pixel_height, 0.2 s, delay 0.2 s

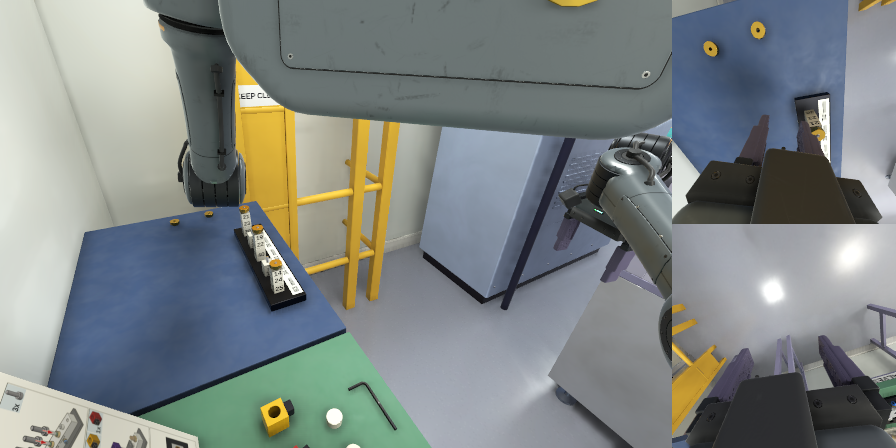R 498 360 518, 0 100 0, 27 0 -96, 94. L -320 381 848, 0 100 0, 99 0 11, 42. Base. Camera 538, 2 50 87, 100 -3 0

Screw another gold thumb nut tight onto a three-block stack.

R584258178 L195182162500467500500 B500500500
